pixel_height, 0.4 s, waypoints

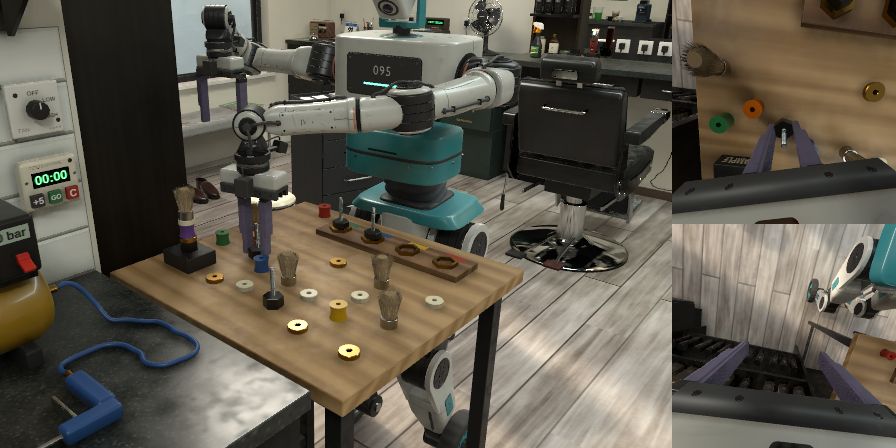R -295 362 1635, 0 100 0, 80 0 -61, 128. L -160 521 1171, 0 100 0, 90 0 -44, 31. Base. Camera 542, 0 37 93, 100 0 0

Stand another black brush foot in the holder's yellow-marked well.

R223120180 L259229061500501500469
